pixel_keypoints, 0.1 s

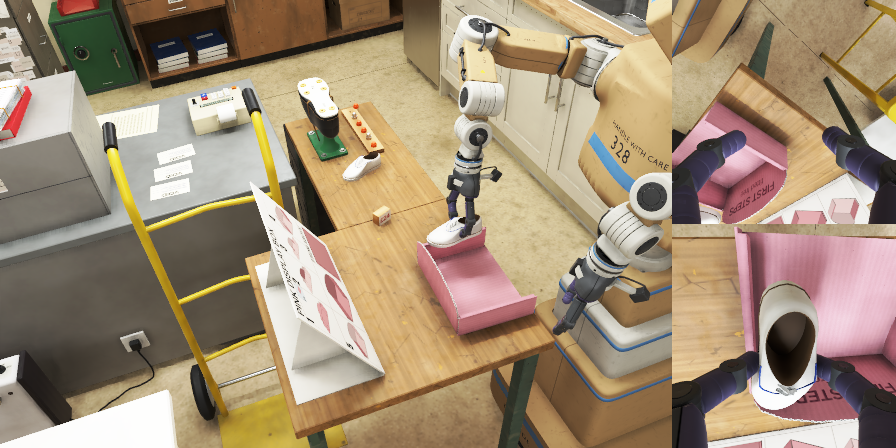R 286 6 1313, -2 86 50, 24 49 -84, 34, tips 0 -25 146, 0 25 146. L 419 163 1032, -13 65 74, -47 62 -63, 60, tips 0 39 146, 0 -38 147. Base. Camera 1026, -10 -74 -67

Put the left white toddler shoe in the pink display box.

R637456469626520466633533475t500512496i500482494 L756573500720656498730606502t500500500i500500500 B500500500
